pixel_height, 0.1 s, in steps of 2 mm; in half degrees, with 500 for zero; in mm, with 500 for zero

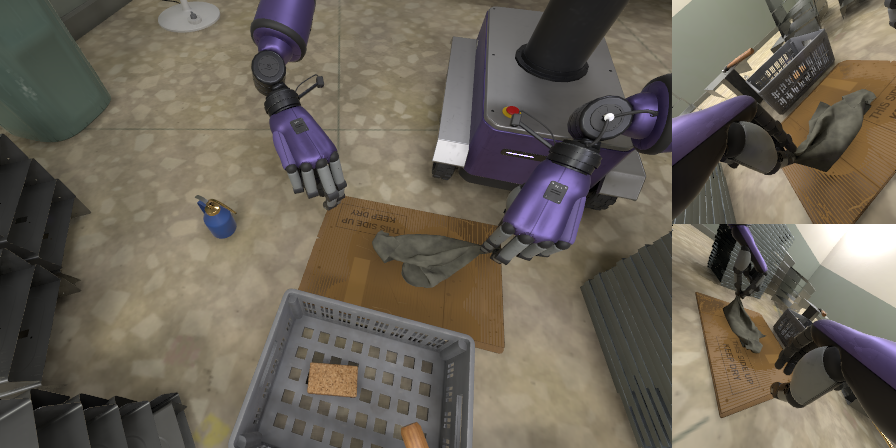R -29 677 524, 15 95 -27, 47 -31 -83, 33, tips 27 52 218, 41 111 219, 11 112 219, -17 70 116, -37 68 104. L 399 687 362, -6 100 -6, 52 8 85, 0, tips 27 -69 218, 41 -88 220, 11 -87 219, -18 -75 98, -39 -73 89. Camera 803, 0 85 53, 100 0 0

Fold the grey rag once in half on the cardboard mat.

R326193063500500500500t500500500m500501501r500500500l500500500 L503253043499499499500t503473490i496513495m498512494r500500499l501501500
